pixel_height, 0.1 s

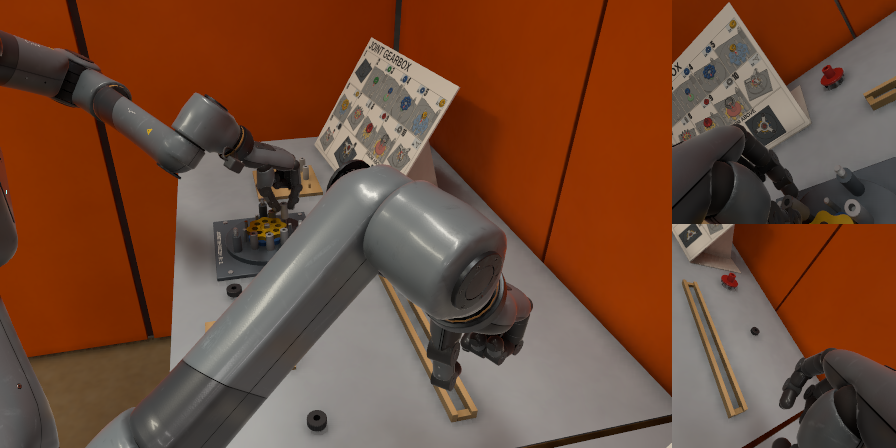R 128 397 387, 0 100 0, 68 0 73, 15, tips 17 24 108, 26 68 109, 6 44 75, -13 40 67. L -98 485 874, 7 99 10, -84 12 -54, 1, tips 16 -34 123, 24 -58 125, 6 -45 64, -14 -43 57. Base. Camera 559, 0 52 85, 100 0 0

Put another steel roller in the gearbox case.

R463362162500500500501i500499500m500500499r500500500 L282203070500500500499t503490497i499510496m500500501r500500500 B500500500
